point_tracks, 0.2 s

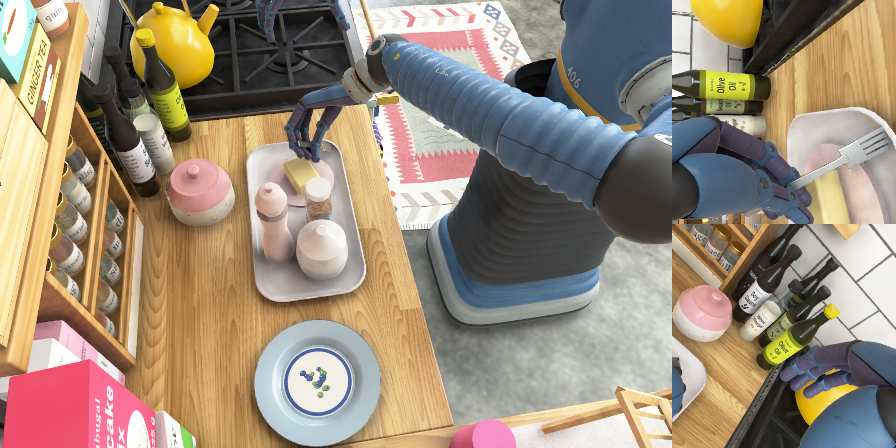R -51 -356 922, -1 55 84, -99 13 -9, 116, tips 15 -27 139, 23 111 142, 6 111 142, -11 111 137. L -45 -138 993, -26 88 40, 90 37 -23, 0, tips 13 -35 143, 23 -47 141, 6 -47 141, -10 -56 137. Camera 1730, 1 -55 -83
0: (303.9, -36.6, 0.822)
1: (343.7, 24.3, 0.928)
2: (269.6, 31.2, 0.916)
3: (0.015, -0.027, 0.139)
4: (0.023, 0.111, 0.142)
5: (0.006, 0.111, 0.142)
6: (-0.011, 0.111, 0.137)
10: (327.4, 92.7, 0.945)
11: (316.7, 154.5, 0.991)
12: (307.6, 151.1, 0.996)
13: (0.013, -0.035, 0.143)
14: (0.023, -0.047, 0.141)
15: (0.006, -0.047, 0.141)
16: (-0.010, -0.056, 0.137)

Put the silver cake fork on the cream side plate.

0: (304.0, -36.6, 0.822)
1: (343.7, 24.4, 0.928)
2: (269.6, 31.3, 0.916)
10: (324.8, 92.4, 0.935)
11: (315.4, 154.7, 0.983)
12: (306.0, 151.3, 0.988)
14: (0.022, -0.046, 0.140)
15: (0.006, -0.046, 0.140)
